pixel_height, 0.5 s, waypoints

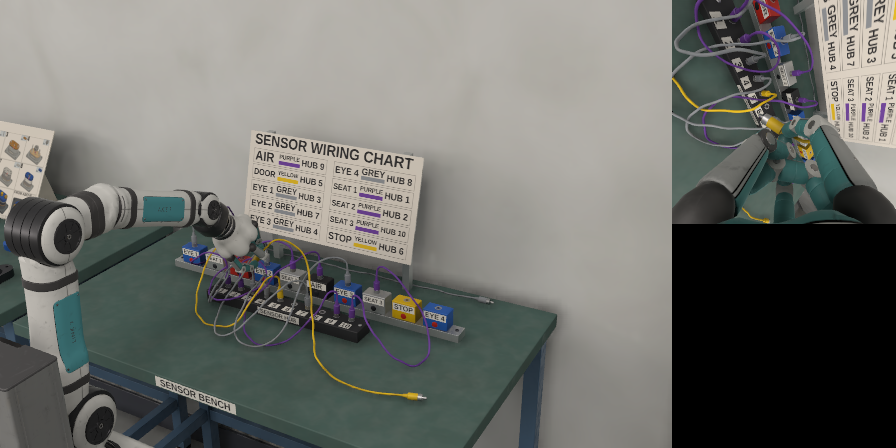R -206 836 1739, 37 70 61, 93 -25 -28, 24, tips 0 23 109, 7 1 142, -16 -18 82, -6 11 145, -24 -8 147. Base. Camera 1034, -1 40 91, 100 3 0

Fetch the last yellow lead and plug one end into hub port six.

R283281107467475468498t500505491i493504495m503501511r505495496l500500500 B500500500
